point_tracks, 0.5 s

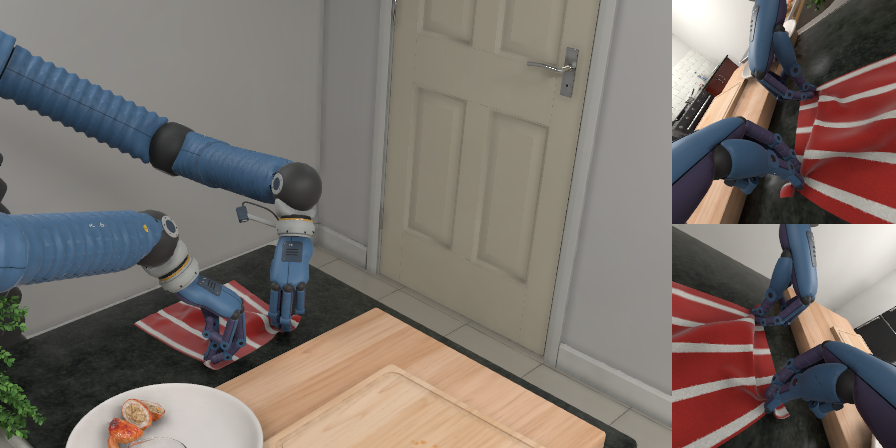R -196 210 1478, -7 89 45, 100 7 1, 0, tips 14 31 144, 23 42 142, 6 42 142, -9 36 58. L -91 169 1572, -3 88 48, 2 -48 88, 0, tips 15 -30 144, 24 -44 142, 7 -43 143, -10 -36 58. Camera 1777, 3 -90 -44
0: (215.2, 288.7, 1.425)
1: (208.6, 351.5, 1.478)
2: (220.9, 352.3, 1.478)
3: (0.014, 0.031, 0.144)
4: (0.023, 0.042, 0.142)
5: (0.006, 0.042, 0.142)
6: (-0.009, 0.036, 0.058)
10: (283.0, 261.1, 1.514)
11: (283.1, 317.2, 1.580)
12: (282.2, 323.8, 1.563)
13: (0.015, -0.030, 0.144)
14: (0.024, -0.044, 0.142)
15: (0.007, -0.043, 0.143)
16: (-0.010, -0.036, 0.058)

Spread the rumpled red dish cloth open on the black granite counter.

0: (215.1, 289.6, 1.425)
1: (195.8, 351.6, 1.478)
2: (233.3, 354.1, 1.479)
3: (0.015, 0.009, 0.144)
4: (0.024, 0.068, 0.142)
5: (0.006, 0.067, 0.142)
6: (-0.009, 0.031, 0.071)
10: (283.1, 261.8, 1.515)
11: (284.0, 311.2, 1.600)
12: (281.4, 331.5, 1.545)
13: (0.015, -0.010, 0.144)
14: (0.023, -0.069, 0.142)
15: (0.007, -0.068, 0.142)
16: (-0.009, -0.031, 0.070)
